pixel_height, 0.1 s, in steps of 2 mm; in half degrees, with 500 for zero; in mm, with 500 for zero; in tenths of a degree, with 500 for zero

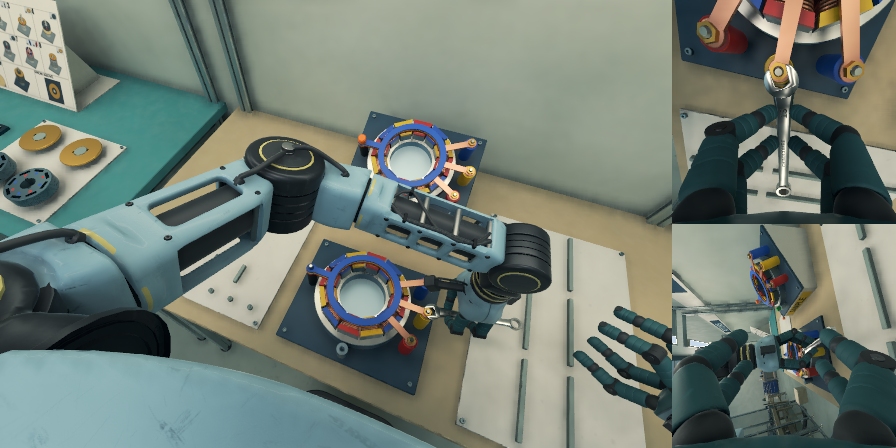R 381 464 111, -54 26 80, 15 97 -22, 69, tips 19 -43 131, 19 43 131, -19 42 131, -19 -42 131. L 224 567 179, 0 100 0, 17 0 99, 9, tips 19 12 131, 19 -13 131, -19 -12 131, -19 12 131. Base. Camera 1529, 0 83 55, 100 0 0

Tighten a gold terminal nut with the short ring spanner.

R603338532500500500501t500500500r500500500 L456313481500500500491t500486495i500524488m500521489r500477487 B500500500
